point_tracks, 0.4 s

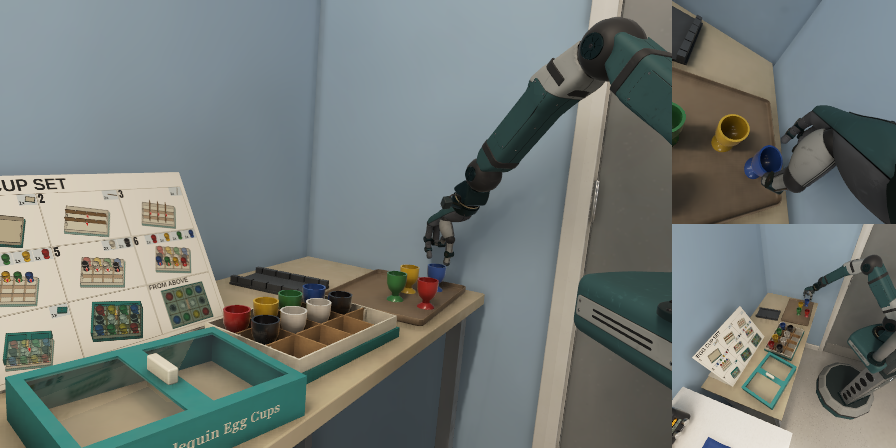R 244 77 1266, -6 98 16, -41 -17 90, 35, tips 15 12 124, 15 81 126, 6 43 74. Base. Camera 354, 6 -98 -16
0: (441.8, 205.7, 1.246)
1: (443.8, 258.1, 1.241)
2: (430.4, 252.8, 1.290)
3: (0.015, 0.012, 0.124)
4: (0.015, 0.081, 0.126)
5: (0.006, 0.043, 0.074)
base: (0.000, 0.000, 0.000)

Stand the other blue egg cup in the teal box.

0: (440.6, 215.8, 1.250)
1: (442.6, 268.1, 1.245)
2: (429.2, 262.4, 1.294)
3: (0.015, 0.013, 0.124)
4: (0.015, 0.082, 0.125)
